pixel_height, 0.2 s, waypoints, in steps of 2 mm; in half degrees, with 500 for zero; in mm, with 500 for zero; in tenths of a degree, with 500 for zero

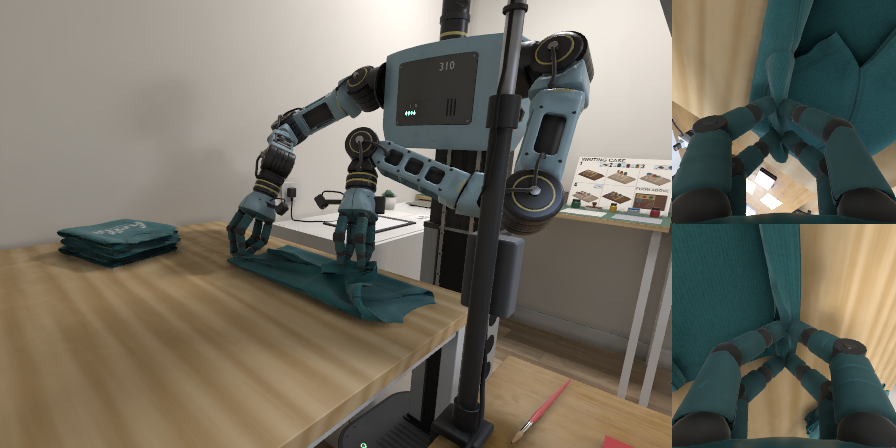R -205 237 812, -32 89 -33, -60 -46 -65, 0, tips 18 -5 131, 19 10 132, -19 7 133, -19 -7 131. L 40 206 651, -8 91 -40, 34 40 85, 0, tips 17 2 131, 19 -14 131, -19 -10 132, -19 5 132. Base. Camera 1114, 1 21 98, 100 -4 0

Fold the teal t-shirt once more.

R243249437494500506501t500529480i500457466m500456464r500539469 L357269443494487508501t501473480i500540471m500544466r500460466 B501500500
